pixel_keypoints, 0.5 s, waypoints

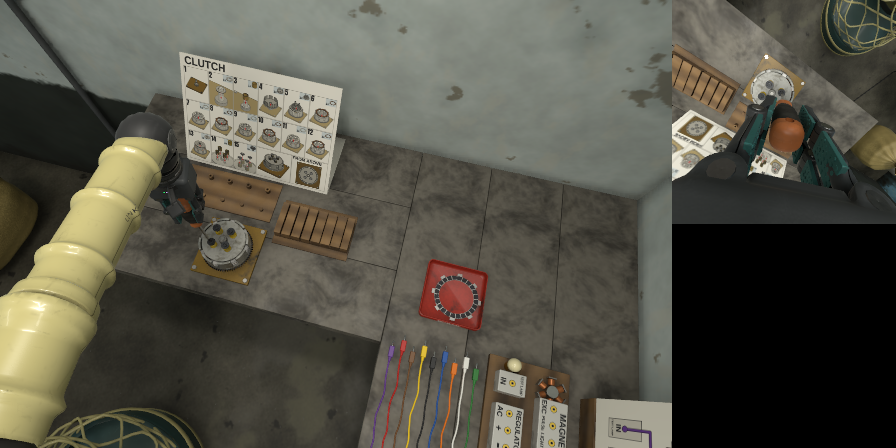R -303 -31 888, -2 43 90, -100 3 -4, 31. Base. Camera 1071, 0 -40 -91

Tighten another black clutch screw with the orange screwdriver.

R345416500367459503362471496 B500500500
